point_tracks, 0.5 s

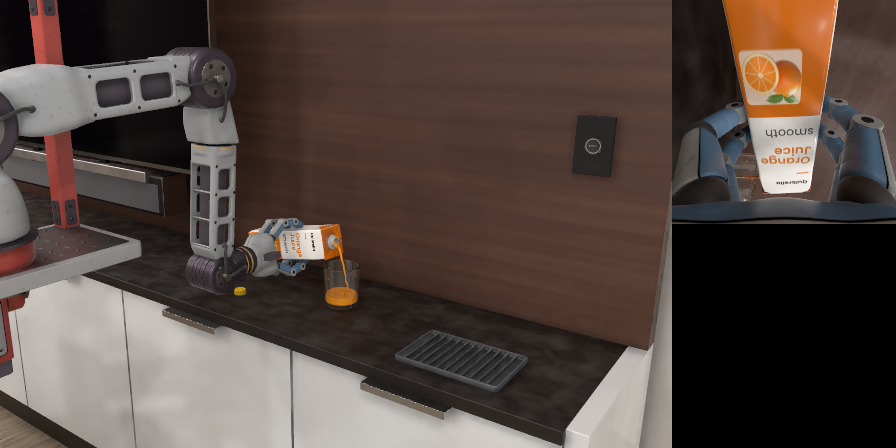R -94 43 1529, 61 -21 77, -15 -98 -15, 61, tips 19 -38 146, 18 38 146, -18 38 146, -18 -38 146. Base. Camera 572, 0 -96 -27
0: (256.5, 255.0, 1.437)
1: (296.1, 259.2, 1.535)
2: (290.5, 224.5, 1.523)
3: (0.019, -0.038, 0.146)
4: (0.018, 0.038, 0.146)
5: (-0.018, 0.038, 0.146)
6: (-0.018, -0.038, 0.146)
base: (0.000, 0.000, 0.000)

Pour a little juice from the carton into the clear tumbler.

0: (256.4, 254.4, 1.437)
1: (295.5, 255.5, 1.534)
2: (291.0, 227.0, 1.523)
3: (0.019, -0.014, 0.141)
4: (0.018, 0.008, 0.139)
5: (-0.018, 0.007, 0.138)
6: (-0.018, -0.004, 0.137)
